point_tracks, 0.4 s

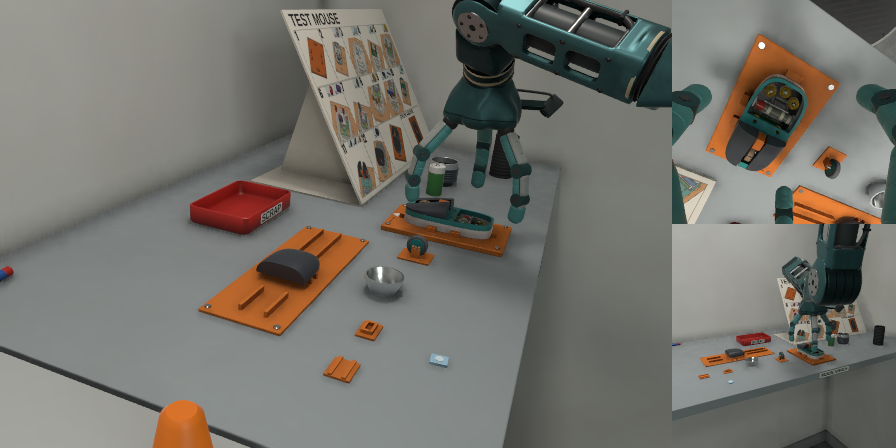R 175 -41 783, -8 92 38, -38 32 -87, 134, tips 0 -75 153, 65 38 153, -65 37 152. Base. Camera 307, 8 -92 -38
0: (483.1, 100.9, 0.738)
1: (477.6, 177.1, 0.850)
2: (455.8, 209.3, 0.717)
3: (0.000, -0.075, 0.153)
4: (0.065, 0.038, 0.153)
5: (-0.065, 0.037, 0.152)
base: (0.000, 0.000, 0.000)

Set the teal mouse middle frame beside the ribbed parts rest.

0: (481.8, 100.7, 0.741)
1: (472.5, 178.6, 0.844)
2: (462.6, 206.9, 0.726)
3: (0.000, -0.062, 0.153)
4: (0.055, 0.031, 0.153)
5: (-0.053, 0.031, 0.152)
